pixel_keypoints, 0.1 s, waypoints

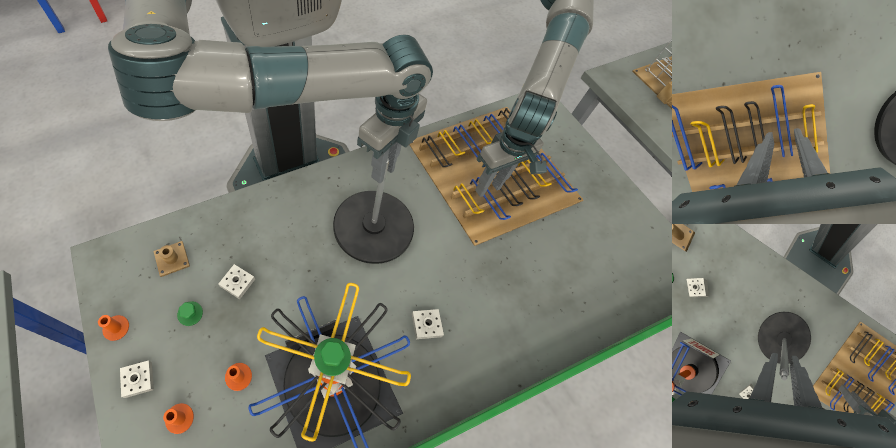R 95 -107 862, -1 48 88, 68 -64 36, 24. L 380 -92 1068, -1 47 88, -92 35 -20, 38. Base. Camera 944, 1 -47 -88

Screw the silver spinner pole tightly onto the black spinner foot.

R554359500545432497547405503 L668400499 B500500500
